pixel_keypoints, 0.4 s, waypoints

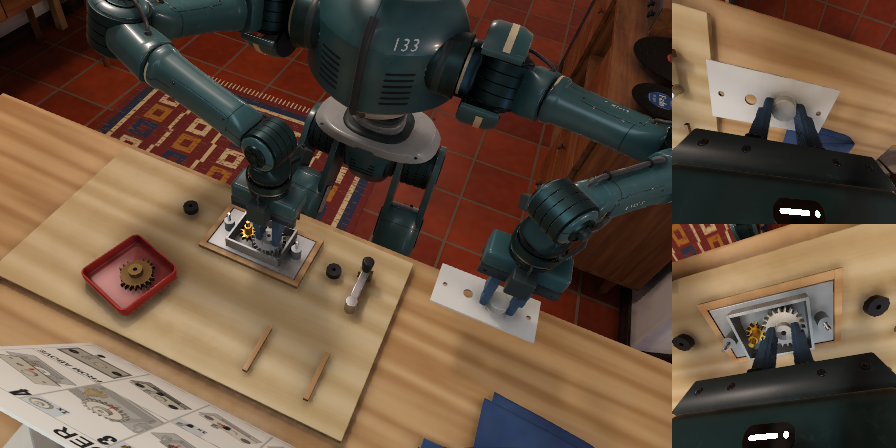R -116 19 864, -11 63 77, 91 37 -17, 20. L 246 116 753, -11 63 77, 92 36 -17, 30. Base. Camera 737, 11 -63 -77

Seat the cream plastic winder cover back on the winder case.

R433446504428513501437519505 L693544500667617503655610496 B500500500
